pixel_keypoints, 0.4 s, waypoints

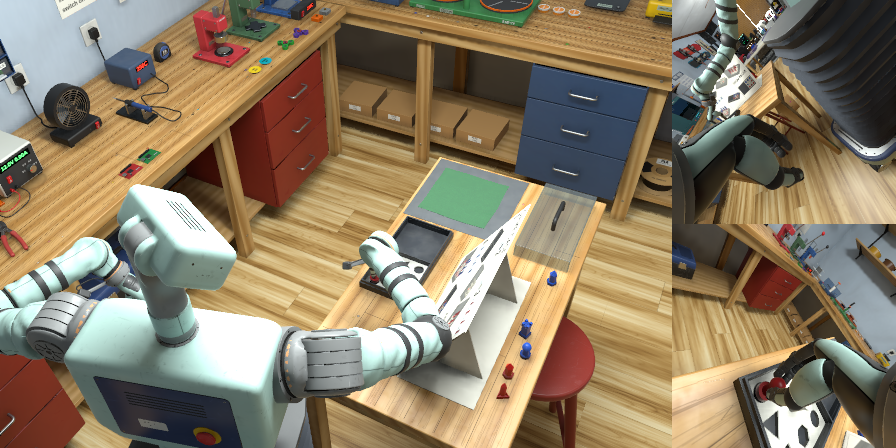R 98 118 1693, 5 71 70, 2 -71 71, 14, tips 13 25 105, 18 51 105, 4 52 105. L -454 216 1564, 6 72 69, -97 -11 21, 26, tips 12 -20 105, 18 -59 106, 4 -58 105. Base. Camera 1320, -6 -72 -69

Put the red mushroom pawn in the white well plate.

R537518504536572505536563499t500507498i500496499m499497499 L299582500303629501323633500t500500500i500500500m500500500 B500500500
